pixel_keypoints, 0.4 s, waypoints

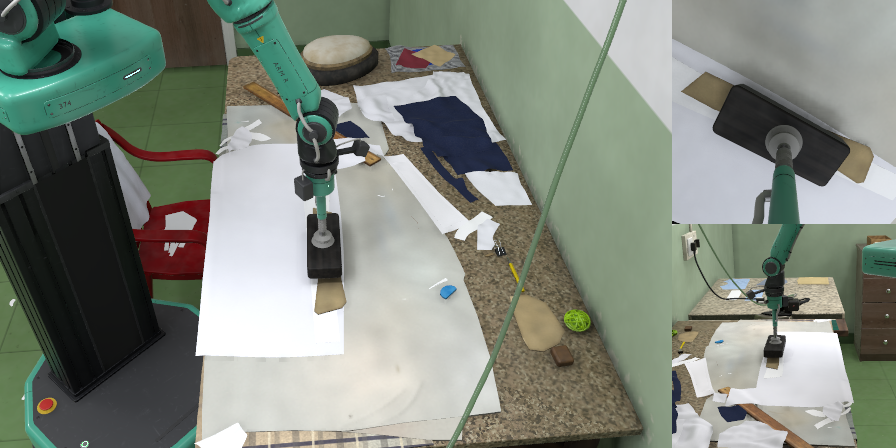R -26 32 1327, 2 75 66, 59 52 -62, 0. Camera 944, -2 -75 -66

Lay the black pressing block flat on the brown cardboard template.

R486461507478519515497544498
